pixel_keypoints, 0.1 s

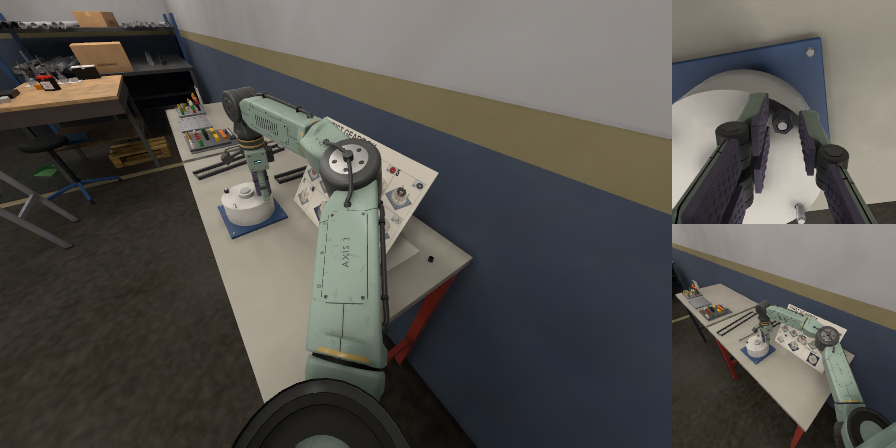R -220 -98 698, 0 74 67, 40 61 -68, 21. Base. Head -8 42. Camera 491, 0 -74 -67

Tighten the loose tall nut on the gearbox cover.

R419396498424448491433456505 B500500500
